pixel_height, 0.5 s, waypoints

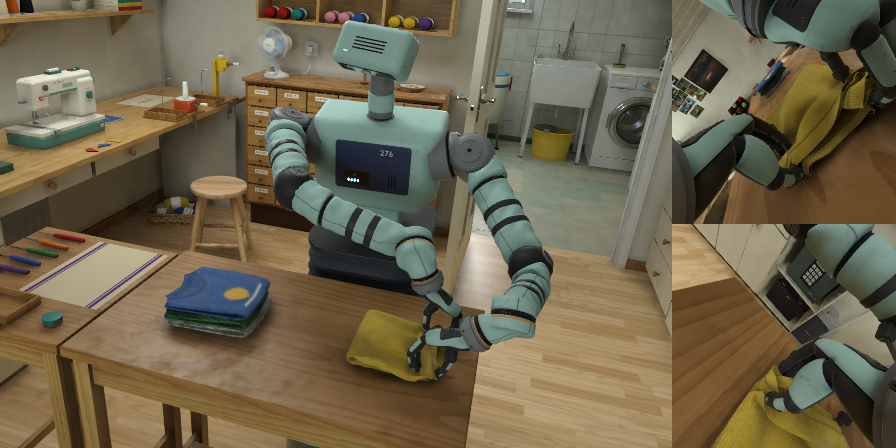R 247 674 1002, -16 99 5, 94 17 -29, 22, tips 12 19 104, 18 53 106, 3 55 105. L 210 673 885, -19 98 6, 94 20 -29, 26, tips 13 -19 104, 18 -57 105, 3 -58 105. Base. Camera 689, 2 40 92, 100 -5 0

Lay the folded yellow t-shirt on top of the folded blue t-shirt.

R433333014501500500478t500508500i500487499m500490500 L423368012501500501486t500495500i500510500m500507500
